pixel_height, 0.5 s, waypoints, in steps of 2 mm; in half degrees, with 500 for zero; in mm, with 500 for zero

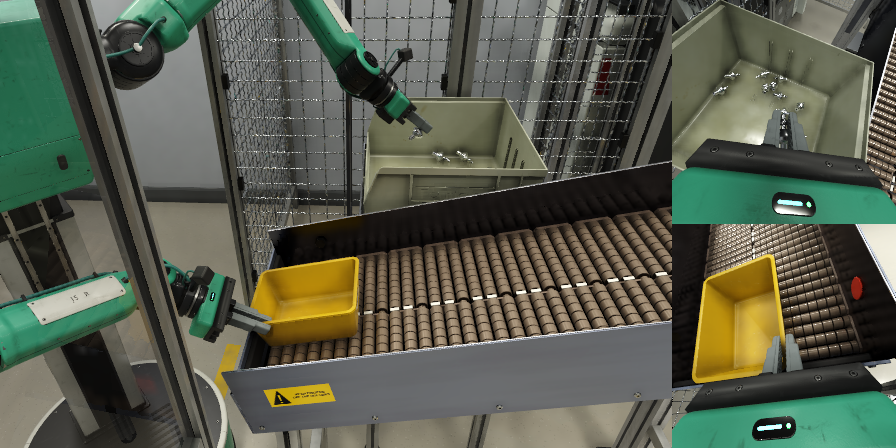R -146 653 637, 85 52 4, -4 14 -99, 7. L 194 459 1066, 75 65 14, 19 0 -98, 11. Camera 1568, -1 56 83, 100 2 0

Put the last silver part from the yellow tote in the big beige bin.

R262323457500500500493 L431151505498490508489
